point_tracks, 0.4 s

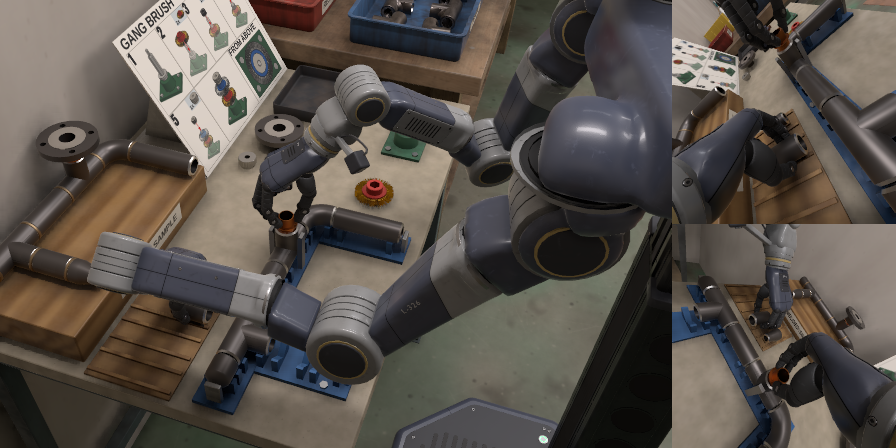R -79 -12 1116, -4 72 69, -98 11 -17, 18, tips 15 30 124, 23 61 125, 6 63 125, -10 43 56, -22 41 51. L -224 127 1094, -3 72 69, -31 65 -69, 32, tips 15 -23 124, 24 -71 125, 7 -71 125, -10 -43 56, -22 -42 51. Base. Camera 880, 2 -72 -69
0: (284.7, 156.5, 1.033)
1: (297.2, 214.4, 1.119)
2: (273.8, 217.0, 1.113)
3: (0.015, 0.030, 0.124)
4: (0.023, 0.061, 0.125)
5: (0.006, 0.063, 0.125)
6: (-0.010, 0.043, 0.056)
7: (-0.022, 0.041, 0.051)
10: (181.2, 251.4, 1.010)
11: (183.2, 317.2, 1.076)
12: (198.5, 292.5, 1.112)
13: (0.015, -0.023, 0.124)
14: (0.024, -0.071, 0.125)
15: (0.007, -0.071, 0.125)
16: (-0.010, -0.043, 0.056)
17: (-0.022, -0.042, 0.051)
base: (0.000, 0.000, 0.000)

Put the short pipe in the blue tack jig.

0: (284.8, 158.6, 1.036)
1: (292.5, 216.7, 1.121)
2: (278.6, 218.2, 1.117)
3: (0.017, 0.050, 0.118)
4: (0.021, 0.049, 0.120)
5: (0.006, 0.055, 0.122)
6: (-0.011, 0.044, 0.055)
7: (-0.021, 0.041, 0.052)
10: (181.3, 251.3, 1.010)
11: (185.5, 313.4, 1.081)
12: (196.5, 295.9, 1.106)
13: (0.017, -0.049, 0.116)
14: (0.023, -0.058, 0.121)
15: (0.006, -0.058, 0.120)
16: (-0.011, -0.043, 0.056)
17: (-0.021, -0.042, 0.051)
